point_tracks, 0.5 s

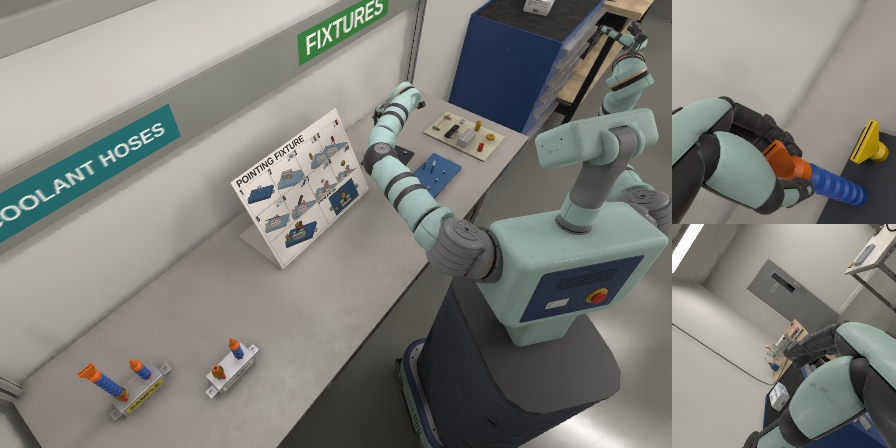R 724 -503 1006, -29 -84 46, 95 -18 25, 81, tips 13 -10 103, 18 89 104, 3 90 105. L 161 -335 1370, -2 63 78, 56 65 -51, 15, tips 13 -25 104, 20 -53 105, 5 -52 105. Base. Camera 982, 0 -63 -78
0: (648.2, 56.8, 0.951)
1: (602.5, 27.5, 0.993)
2: (632.6, 25.3, 1.019)
3: (0.013, -0.010, 0.103)
4: (0.018, 0.089, 0.104)
5: (0.003, 0.090, 0.105)
10: (385.5, 96.4, 1.277)
11: (384.4, 129.4, 1.361)
12: (378.2, 124.2, 1.379)
13: (0.013, -0.025, 0.104)
14: (0.020, -0.053, 0.105)
15: (0.005, -0.052, 0.105)
base: (0.000, 0.000, 0.000)

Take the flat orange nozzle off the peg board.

0: (647.9, 56.6, 0.952)
1: (602.2, 27.4, 0.994)
2: (632.3, 25.1, 1.020)
10: (385.3, 97.2, 1.279)
11: (385.0, 130.7, 1.361)
12: (377.2, 124.3, 1.383)
13: (0.013, -0.021, 0.105)
14: (0.020, -0.058, 0.105)
15: (0.005, -0.056, 0.105)
